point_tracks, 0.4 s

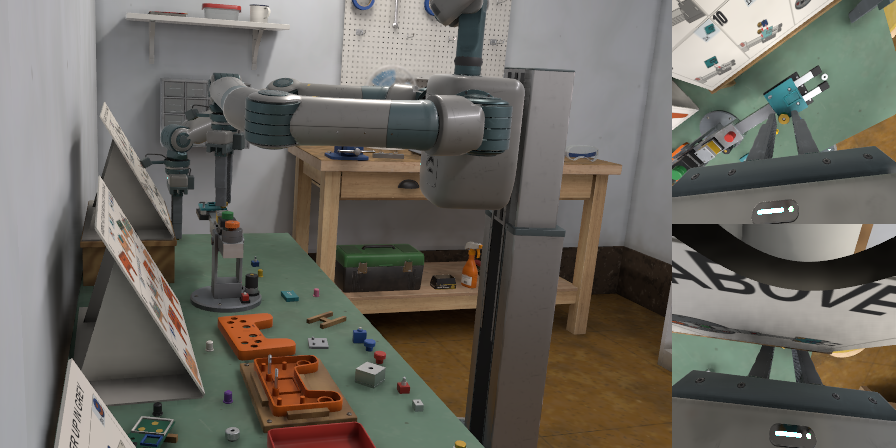R -438 23 1944, -6 97 22, -29 -23 93, 30. L -267 -58 1679, -6 97 22, 13 -21 97, 29. Base. Camera 503, 6 -97 -22
0: (175.9, 188.4, 1.918)
1: (176.3, 233.6, 1.921)
2: (174.9, 229.3, 1.968)
10: (223.3, 148.1, 1.653)
11: (225.2, 196.7, 1.703)
12: (219.3, 200.4, 1.656)
base: (0.000, 0.000, 0.000)

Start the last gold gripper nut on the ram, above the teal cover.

0: (176.0, 188.6, 1.918)
1: (175.9, 232.5, 1.935)
2: (175.3, 230.7, 1.954)
10: (223.3, 148.1, 1.653)
11: (225.1, 196.7, 1.703)
12: (219.3, 200.4, 1.656)
